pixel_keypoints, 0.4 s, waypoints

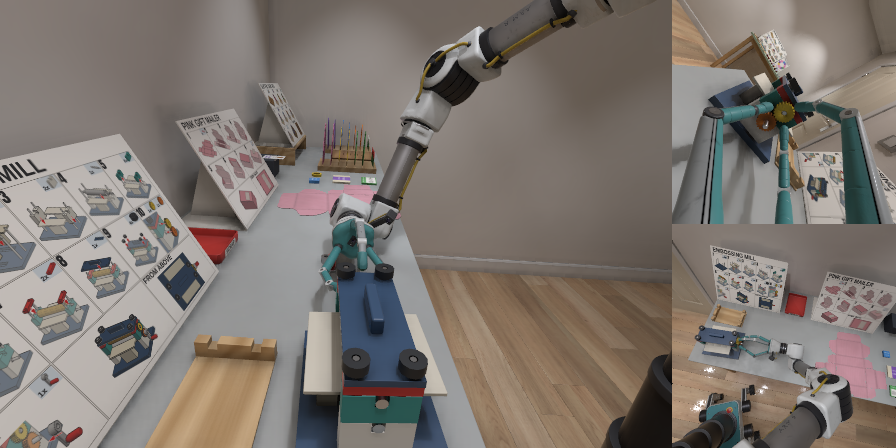R 37 84 509, 3 37 -93, -84 -50 -22, 38, tips 0 -26 199, 22 13 199, -22 13 199. Base. Camera 364, 5 -92 -38

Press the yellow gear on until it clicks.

R517530502538594501509569503t500502500i498499500m502499500 B500500500
